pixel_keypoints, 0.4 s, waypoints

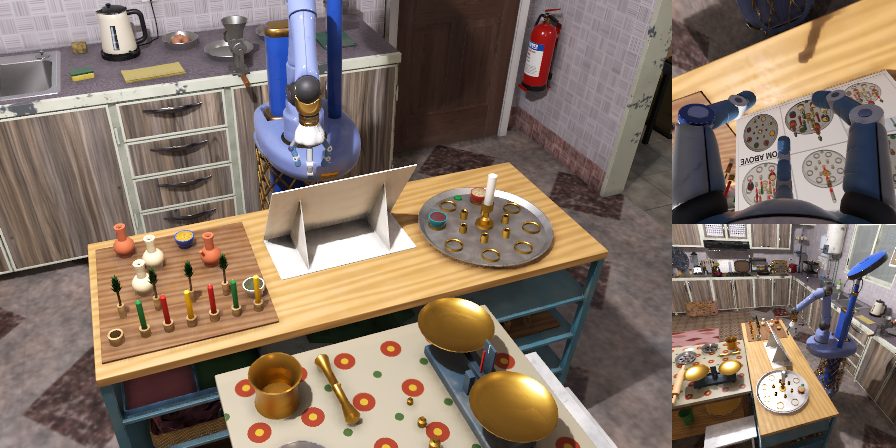R -76 -174 1919, 1 80 59, 87 28 -40, 71, tips 0 -44 146, 38 22 146, -38 22 146. Base. Camera 1176, 0 -81 -59

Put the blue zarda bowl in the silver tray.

R425384494418427501438446487t500500500i500500500m501500500 B500500500
